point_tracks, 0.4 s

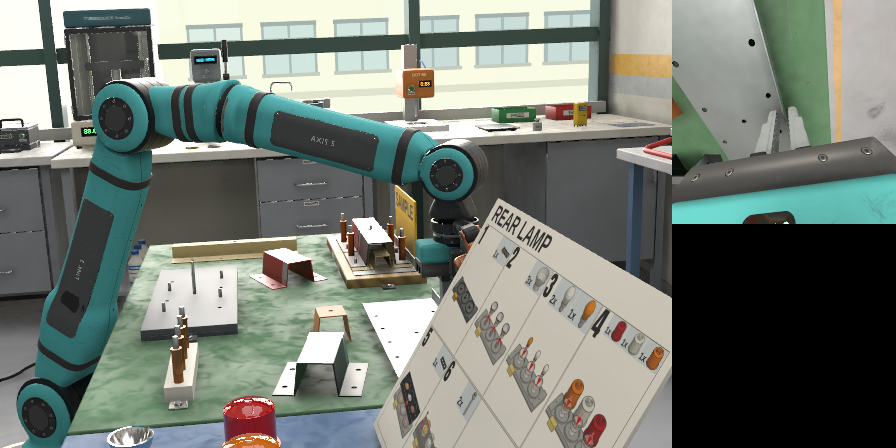R 179 141 1241, 4 98 21, 99 -6 10, 14. Camera 442, -4 -98 -21
0: (454.1, 239.4, 1.216)
1: (443.6, 318.4, 1.239)
2: (465.9, 316.8, 1.242)

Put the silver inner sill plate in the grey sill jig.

0: (454.6, 243.6, 1.217)
1: (444.2, 322.4, 1.241)
2: (466.4, 320.7, 1.244)
